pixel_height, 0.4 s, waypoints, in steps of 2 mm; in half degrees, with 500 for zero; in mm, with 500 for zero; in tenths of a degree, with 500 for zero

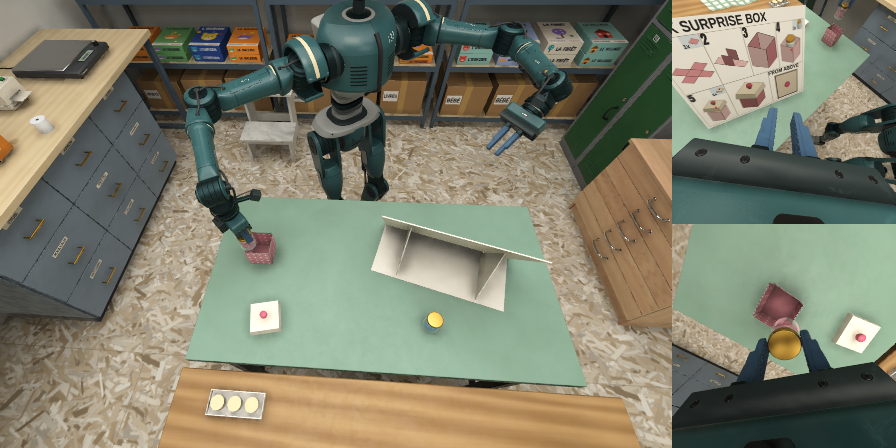R -290 764 464, 6 100 6, 67 0 -75, 44. L 445 638 664, -64 64 -42, -55 1 84, 20. Base. Camera 1805, -2 84 54, 100 3 0

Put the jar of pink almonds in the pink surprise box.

R253232500500501500498 L494147584 B499500500
